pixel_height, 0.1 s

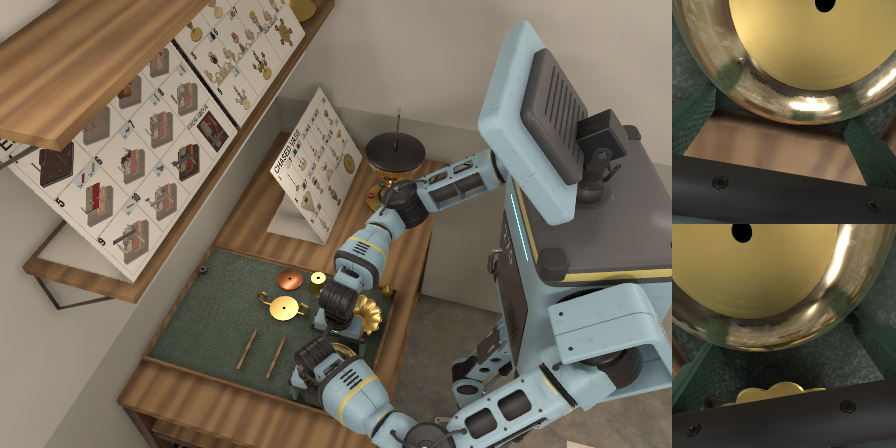R -5 1246 717, 0 100 1, -95 0 31, 110. L -53 1246 568, 0 100 -1, 95 -1 -31, 109. Base. Camera 1274, -1 74 67, 100 1 0

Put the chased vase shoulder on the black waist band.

R338345022 L319401022500500500500 B500500500
